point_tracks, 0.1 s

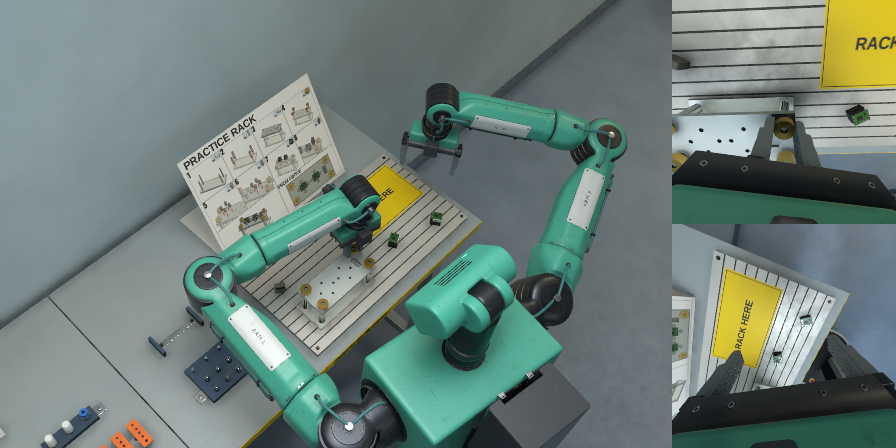R 222 -145 1846, -5 57 82, 97 22 -10, 110. L 41 59 1815, -5 58 82, 83 -43 35, 25. Base. Camera 1616, 4 -57 -82
0: (434.5, 129.6, 1.747)
1: (400.4, 157.1, 1.852)
2: (453.2, 168.6, 1.840)
10: (355.5, 218.7, 1.717)
11: (359.8, 243.8, 1.823)
12: (344.3, 252.2, 1.807)
base: (0.000, 0.000, 0.000)

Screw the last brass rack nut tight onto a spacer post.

0: (434.4, 129.6, 1.748)
1: (400.3, 157.1, 1.852)
2: (453.1, 168.7, 1.840)
10: (355.6, 218.7, 1.717)
11: (356.7, 247.4, 1.816)
12: (348.1, 248.1, 1.814)
base: (0.000, 0.000, -0.001)
